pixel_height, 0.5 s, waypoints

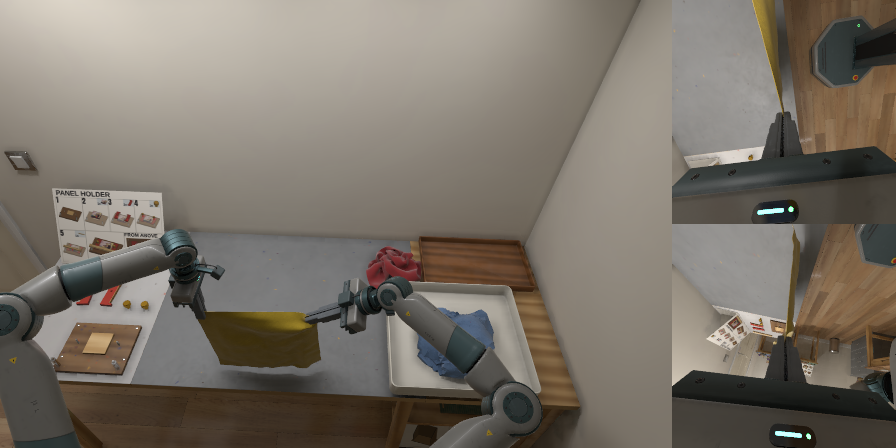R -50 998 652, -78 61 13, -9 9 -99, 2. L -347 999 665, 0 100 0, -5 0 -100, 2. Base. Camera 1349, 1 70 71, 100 -2 0

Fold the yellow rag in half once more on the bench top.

R312313313492503501498 L205309312489499500498 B500500500
